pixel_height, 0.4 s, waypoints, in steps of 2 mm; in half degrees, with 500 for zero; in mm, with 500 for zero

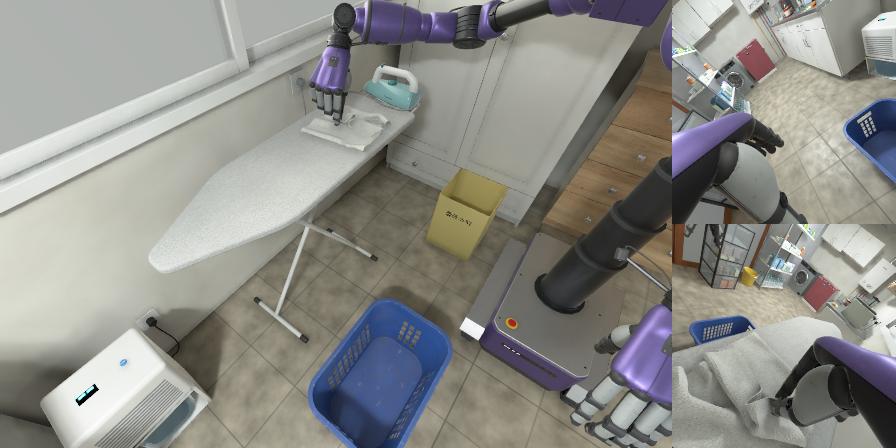R -1 675 1161, 0 100 0, -32 0 -95, 0, tips 26 71 219, 28 96 221, 11 76 117, -17 71 105, -37 71 94. L 586 800 215, 0 100 0, 62 0 78, 168, tips 26 18 216, 37 -182 218, 7 -183 219, -22 -184 213, -49 -181 180. Camera 1591, -1 75 66, 100 1 0

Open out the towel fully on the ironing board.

R336116459500502500500t504539484i507462484m500502494r499501494l500502495 L594381396i500500500m500500500
